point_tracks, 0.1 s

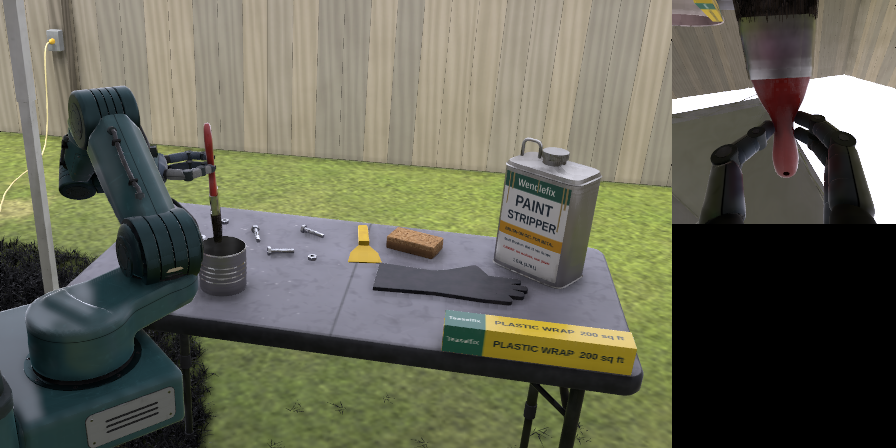R -232 -105 1334, 99 -9 13, -16 -41 90, 17, tips 0 -16 122, 10 16 123, -10 16 123. Camera 696, 4 -91 -40
0: (138.9, 170.3, 1.318)
1: (206.7, 168.5, 1.317)
2: (206.7, 161.6, 1.350)
3: (0.000, -0.016, 0.122)
4: (0.010, 0.016, 0.123)
5: (-0.010, 0.016, 0.123)

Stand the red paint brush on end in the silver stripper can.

0: (138.2, 177.8, 1.322)
1: (205.8, 173.4, 1.328)
2: (205.7, 169.2, 1.348)
3: (0.000, 0.004, 0.113)
4: (0.010, 0.000, 0.117)
5: (-0.010, -0.001, 0.117)
